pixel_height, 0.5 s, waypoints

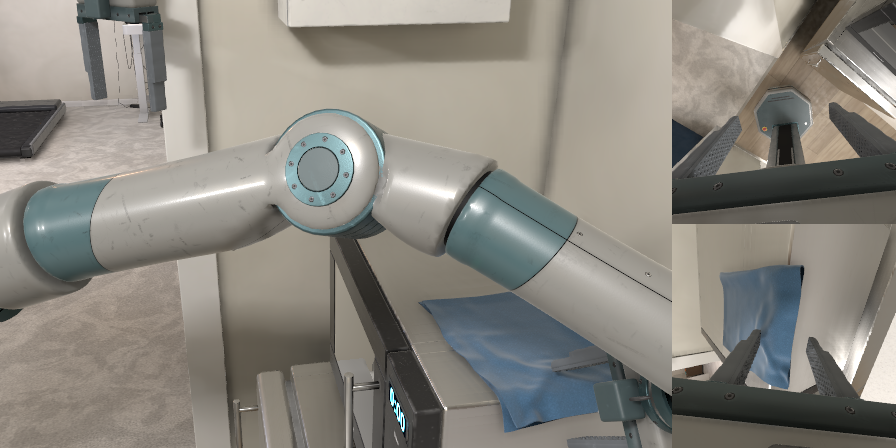R 246 444 569, -15 64 75, 12 77 -63, 67. L -326 234 1053, 0 100 0, 83 0 -56, 128. Camera 442, 0 39 92, 100 0 0

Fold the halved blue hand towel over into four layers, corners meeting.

R567377016500500500492 L126096208
